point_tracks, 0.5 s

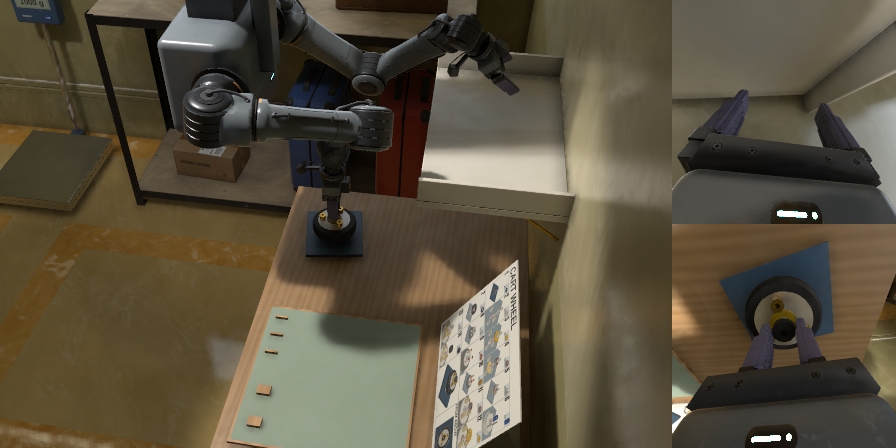R -6 -39 2017, 2 73 69, 12 -69 72, 34. L 441 -383 1841, 66 32 68, -5 -88 47, 94. Base. Camera 1459, -2 -73 -69
0: (331.8, 176.0, 1.934)
1: (331.7, 215.5, 1.997)
2: (334.0, 202.7, 2.036)
10: (483.2, 50.1, 1.760)
11: (504.2, 55.7, 1.868)
12: (511.7, 90.6, 1.814)
base: (0.000, 0.000, 0.000)

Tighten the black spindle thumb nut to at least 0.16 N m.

0: (331.8, 176.1, 1.934)
1: (331.6, 214.0, 2.003)
2: (334.1, 204.5, 2.031)
10: (483.3, 50.0, 1.761)
11: (504.2, 55.6, 1.869)
12: (511.7, 90.5, 1.815)
